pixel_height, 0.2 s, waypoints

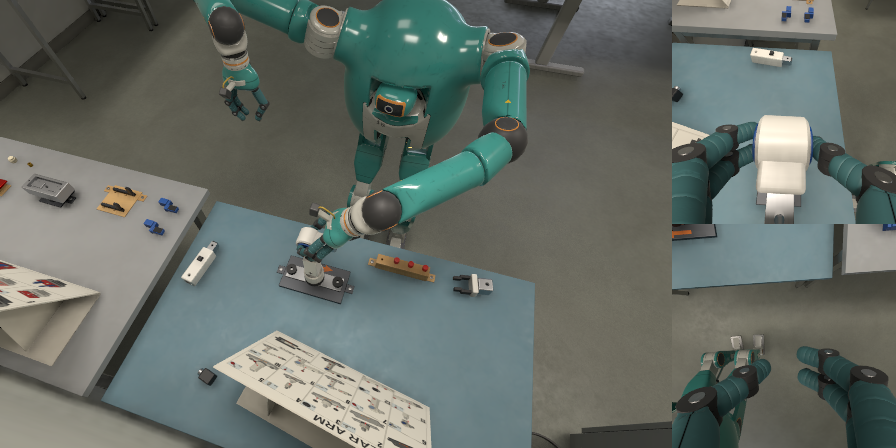R -237 664 753, 0 100 -2, -95 1 30, 24, tips 0 -21 146, 12 20 147, -12 20 147. L -70 729 407, -62 76 18, 29 1 96, 41, tips 0 29 145, 12 -30 146, -12 -30 146. Base. Camera 967, -1 85 52, 100 1 0

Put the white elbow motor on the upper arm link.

R250113302500500500501i500500500m500500500 L309239230500499500485t500470488i500527491m500526492
